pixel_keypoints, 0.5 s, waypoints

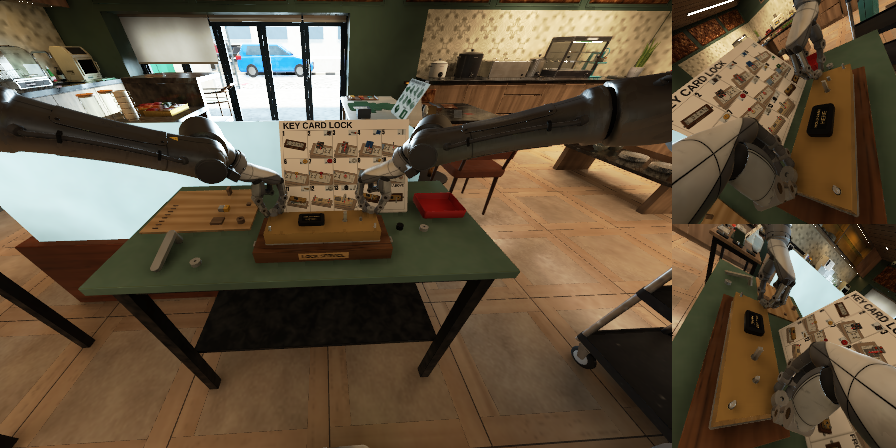R 99 -46 627, 1 78 62, -86 -32 41, 16, tips 16 34 134, 26 66 135, 6 66 135, -11 47 60. L -174 -39 617, -1 79 61, -70 43 -57, 17, tips 16 -33 134, 26 -66 136, 7 -66 135, -11 -46 61. Base. Camera 444, 0 -79 -61

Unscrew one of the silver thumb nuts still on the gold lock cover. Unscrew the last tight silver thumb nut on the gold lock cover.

R538413502537473515530474487t500515495i498492497m500493497r500500500 L428416498436481503438475497t502482494i498512496m499507497r500501501 B500500500
